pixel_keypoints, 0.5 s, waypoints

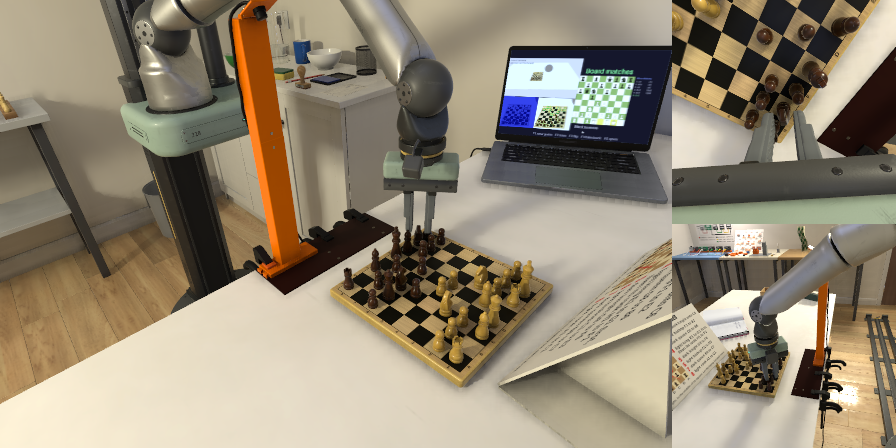R 139 0 692, 7 84 53, -97 -6 23, 19. Camera 1169, -7 -85 -53

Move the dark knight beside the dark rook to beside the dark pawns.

R583410511591508510570506509
